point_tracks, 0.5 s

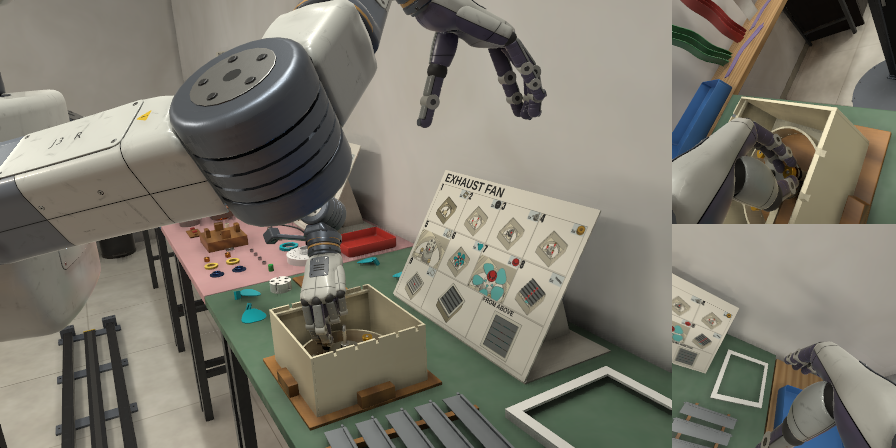R 159 -129 668, 8 95 29, 98 -13 14, 96, tips 15 -12 123, 21 106 124, 4 106 125, -13 107 122, -28 104 102. L -19 194 1021, 21 94 25, 19 -29 94, 8, tips 16 -35 124, 24 -57 126, 6 -58 124, -10 -43 56, -22 -42 51. Base. Camera 1346, -8 -95 -29
0: (471.8, 0.2, 0.633)
1: (425.0, 116.2, 0.660)
2: (520.3, 106.0, 0.677)
3: (0.015, -0.012, 0.123)
4: (0.021, 0.106, 0.124)
5: (0.004, 0.106, 0.125)
6: (-0.013, 0.107, 0.122)
7: (-0.028, 0.104, 0.102)
10: (309.2, 269.9, 0.991)
11: (325.9, 329.2, 1.035)
12: (322.5, 336.7, 1.008)
13: (0.016, -0.035, 0.124)
14: (0.024, -0.057, 0.126)
15: (0.006, -0.058, 0.124)
16: (-0.010, -0.043, 0.056)
17: (-0.022, -0.042, 0.051)
base: (0.000, 0.000, 0.000)

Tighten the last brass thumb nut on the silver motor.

0: (472.4, 0.8, 0.634)
1: (425.4, 116.7, 0.660)
2: (520.7, 106.5, 0.677)
10: (319.3, 268.2, 0.992)
11: (330.4, 332.3, 1.021)
12: (319.3, 334.2, 1.017)
13: (0.016, -0.047, 0.119)
14: (0.022, -0.048, 0.122)
15: (0.006, -0.057, 0.124)
16: (-0.011, -0.042, 0.056)
